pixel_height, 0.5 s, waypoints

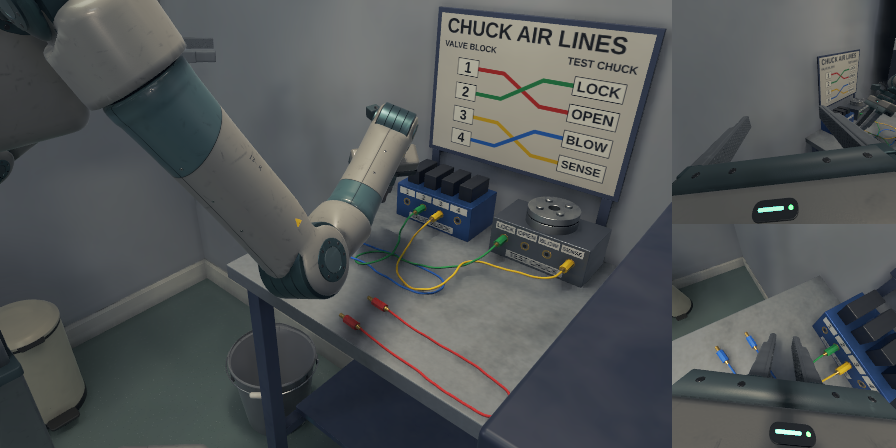R 71 533 1038, -10 82 57, 99 0 17, 30. L -306 264 1295, 97 7 23, 23 2 -97, 128. Base. Camera 629, -1 50 87, 100 2 0

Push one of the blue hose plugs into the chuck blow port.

R348202084502436501500 L208048365 B500500500
